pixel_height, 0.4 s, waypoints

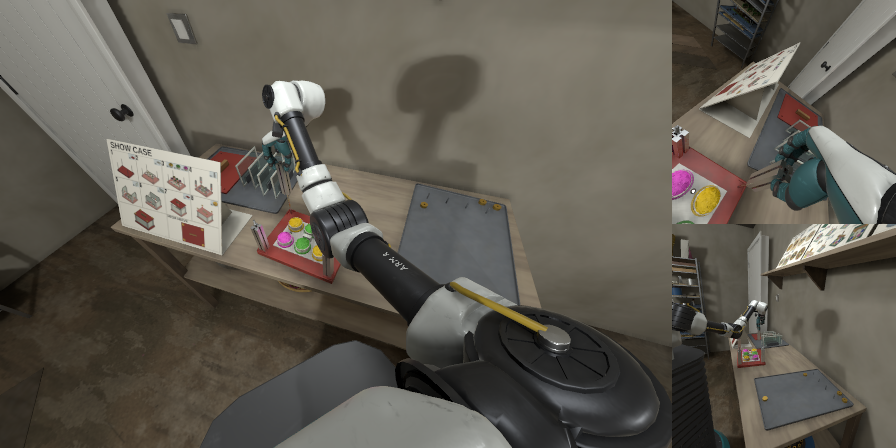R -163 404 582, 3 100 0, -92 3 40, 20, tips 16 29 124, 24 64 126, 6 64 125, -10 42 59, -22 40 54. Base. Camera 637, 1 76 65, 100 -1 0

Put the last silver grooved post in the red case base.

R284185159501498501484t500513496i499494498m500493497r499501498l500501498 B500500500
